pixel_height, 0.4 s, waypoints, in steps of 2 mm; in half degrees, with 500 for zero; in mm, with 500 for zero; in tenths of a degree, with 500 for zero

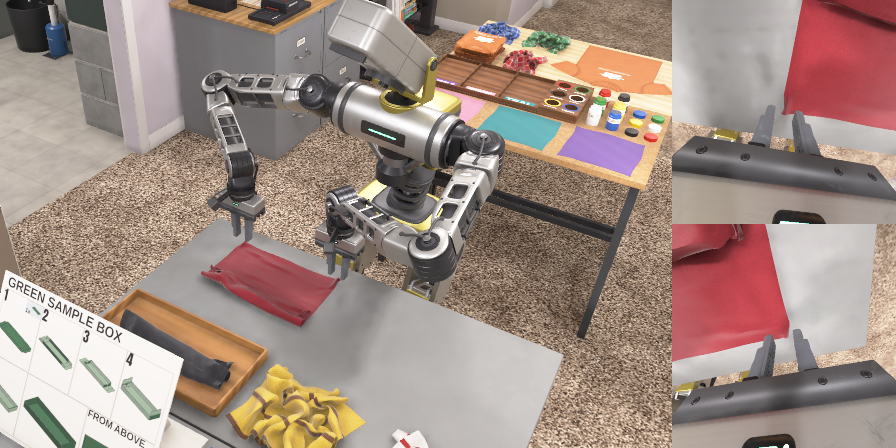R -188 1091 1420, 0 100 0, -86 0 52, 26. L 58 1091 1283, 0 100 0, -85 0 52, 26. Base. Camera 1952, 3 59 80, 100 -5 0

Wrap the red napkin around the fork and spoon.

R242235425500500500500 L337273425500500500500 B500500500
